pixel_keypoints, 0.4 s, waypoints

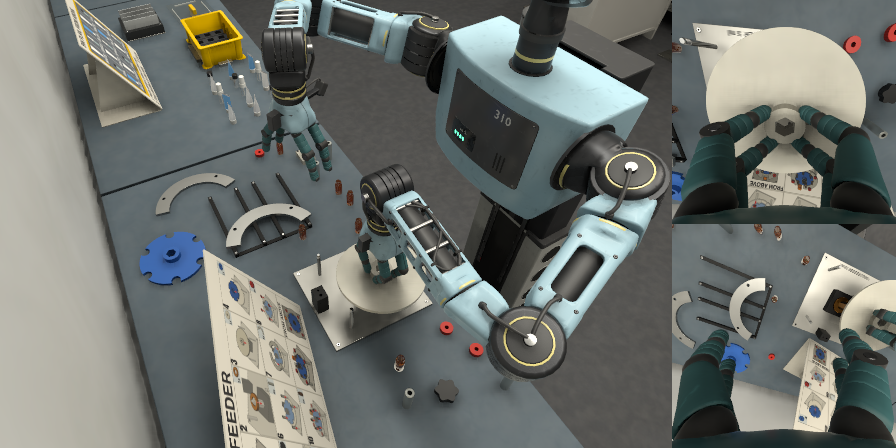R -78 -135 912, 2 65 76, 76 48 -43, 112, tips 19 -66 131, 19 66 131, -19 66 131, -19 -66 131. L 86 88 918, 2 66 75, 52 64 -57, 26, tips 19 22 130, 19 -20 131, -19 -13 130, -19 16 130. Base. Camera 1753, -2 -65 -76

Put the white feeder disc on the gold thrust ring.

R454319501436376500484418500 L531480548533546549525531539t499484494i500527488m500519492r500481492 B500500500
